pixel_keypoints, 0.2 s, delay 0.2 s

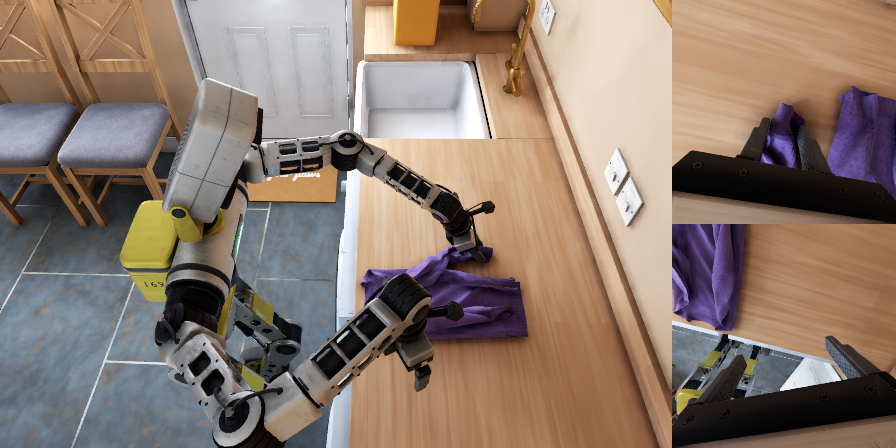R 123 241 893, 9 62 78, 42 69 -59, 110. L 385 72 1315, 58 54 61, -5 77 -64, 40. Base. Camera 1998, -4 -64 -77

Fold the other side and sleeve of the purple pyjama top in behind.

L622503500643549503640528497 B500500500
